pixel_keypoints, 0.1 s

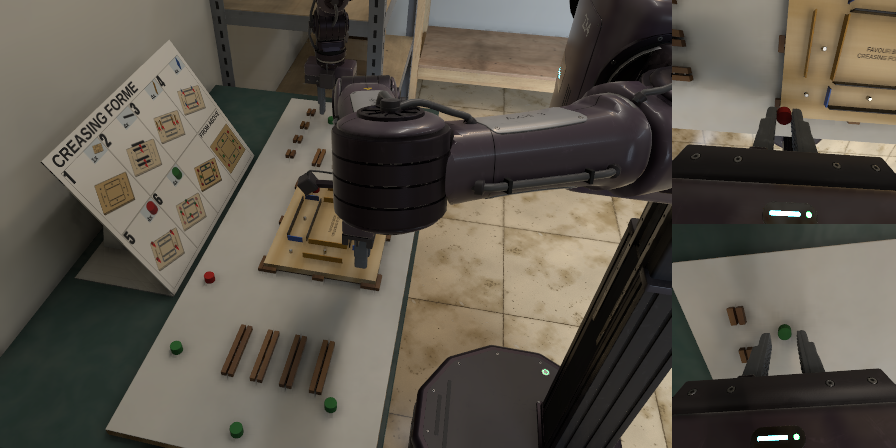R -12 -273 1300, 0 74 68, 97 15 -17, 30. L 44 52 902, 1 74 68, 22 -66 72, 17. Base. Camera 733, 0 -73 -68

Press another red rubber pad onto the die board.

R494258500 L522453526521528518519541531 B500500500
